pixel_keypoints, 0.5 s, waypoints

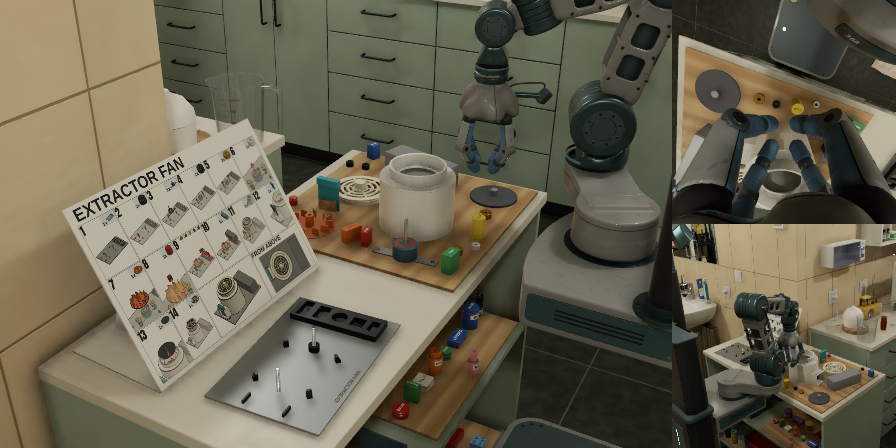R 281 -119 1561, 1 88 47, -83 27 -49, 27, tips 0 -23 158, 23 0 158, 0 23 157, -23 0 158. Base. Camera 797, -1 -88 -47

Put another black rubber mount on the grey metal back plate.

R646384539651462539632473537i501500500m500501501r500500500
